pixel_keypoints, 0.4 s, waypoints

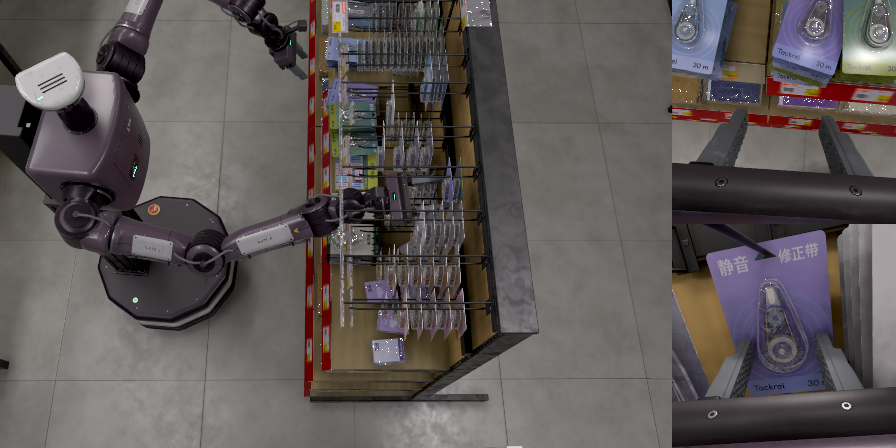R 238 -70 1350, 99 -13 -8, 11 95 -28, 54. L -99 -471 1779, 47 32 82, 1 93 -37, 64. Base. Camera 2490, 2 -37 -93

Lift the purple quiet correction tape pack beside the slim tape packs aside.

R551463500601436497605469502 L444228500 B500500500
